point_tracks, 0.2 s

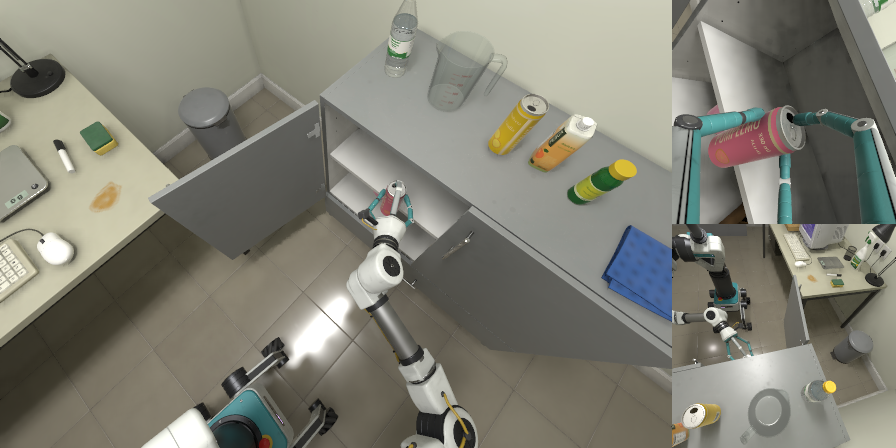R 173 -98 822, 25 -70 66, 88 -11 -45, 48, tips 0 -35 199, 17 10 196, -32 20 200. Camera 1459, -1 -36 -93
0: (389.6, 217.8, 0.742)
1: (383.3, 191.1, 0.837)
2: (406.5, 187.1, 0.806)
3: (0.000, -0.035, 0.199)
4: (0.017, 0.010, 0.196)
5: (-0.032, 0.020, 0.200)

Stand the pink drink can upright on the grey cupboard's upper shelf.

0: (393.9, 198.7, 0.766)
1: (389.7, 174.2, 0.857)
2: (407.4, 170.8, 0.833)
3: (0.000, -0.023, 0.197)
5: (-0.019, 0.005, 0.196)
